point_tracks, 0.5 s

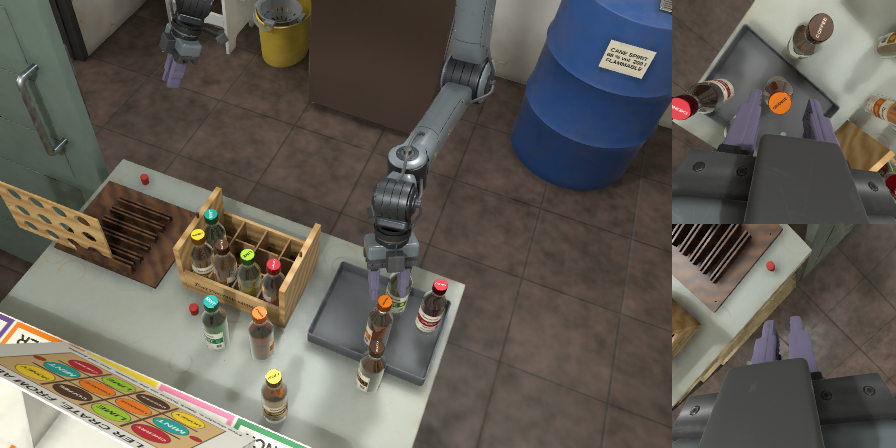R -391 -343 1489, -40 70 59, -52 -70 49, 15. L 101 130 1225, -2 83 55, -99 7 -13, 46. Base. Camera 2134, 6 -60 -80
0: (183.5, 33.9, 1.418)
1: (173.5, 82.8, 1.480)
2: (167.8, 74.2, 1.497)
10: (390.7, 238.9, 1.159)
11: (370.1, 290.6, 1.221)
12: (402.9, 287.9, 1.230)
base: (0.000, 0.000, 0.000)

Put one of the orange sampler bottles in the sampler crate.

0: (183.4, 33.8, 1.418)
1: (173.5, 82.7, 1.480)
2: (167.7, 74.1, 1.497)
10: (387.4, 251.3, 1.195)
11: (368.4, 301.2, 1.257)
12: (400.3, 298.1, 1.265)
